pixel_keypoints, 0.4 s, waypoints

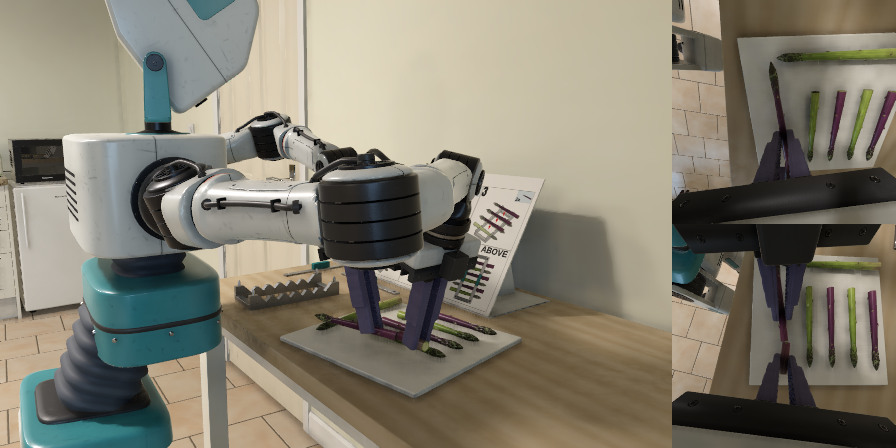R 122 172 855, -15 91 38, 81 -11 58, 14. L 56 162 916, 20 98 1, 64 -13 75, 12. Base. Camera 376, 0 -98 -18

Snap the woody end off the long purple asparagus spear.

R593564495573670502583667492 L517539495536644493529650501
